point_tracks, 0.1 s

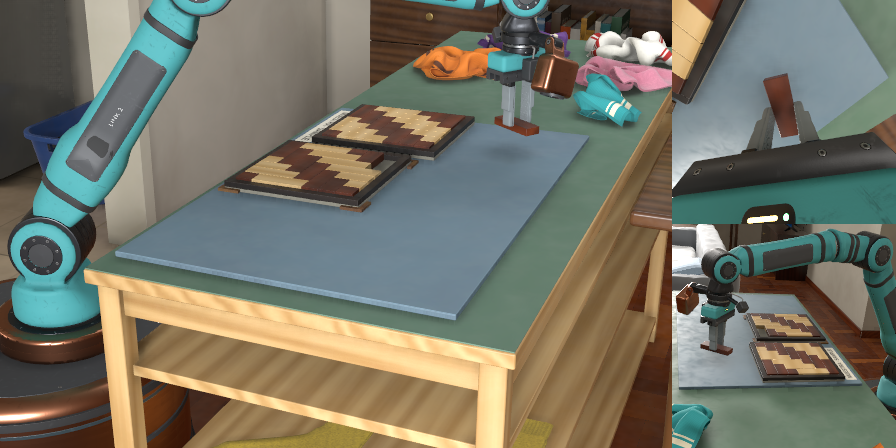R 324 -191 1890, 1 92 38, 86 -20 47, 29. Camera 612, -1 -93 -38
0: (519.6, 49.7, 1.844)
1: (505.4, 118.2, 1.878)
2: (526.7, 113.9, 1.901)

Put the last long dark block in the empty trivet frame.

0: (489.4, 52.5, 1.819)
1: (480.8, 120.3, 1.861)
2: (491.3, 119.2, 1.867)
